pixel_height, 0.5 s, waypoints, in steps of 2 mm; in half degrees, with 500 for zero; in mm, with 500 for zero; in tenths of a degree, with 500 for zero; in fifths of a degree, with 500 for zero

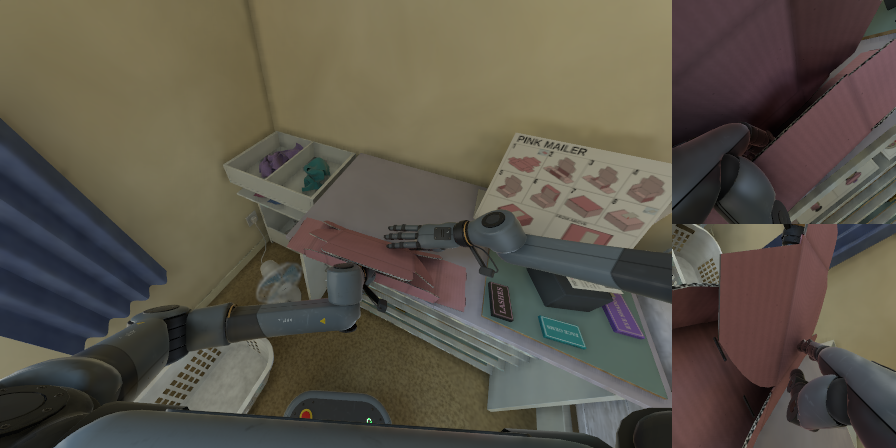R 255 546 398, 4 91 41, -98 -4 17, 50, tips 28 82 93, 33 143 96, 6 153 101, -22 144 97. L 105 598 340, 10 98 19, -51 21 -84, 96, tips 17 13 122, 29 -107 123, 6 -107 124, -18 -107 121. Base. Head 3 48. Camera 1363, 0 74 67, 100 0 0

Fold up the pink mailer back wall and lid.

R430238415480497502499t501500499i500500500m500500500r500500500 L369277372491501504493t500500500i500499500m500525503r500501500 B500500500 E501500
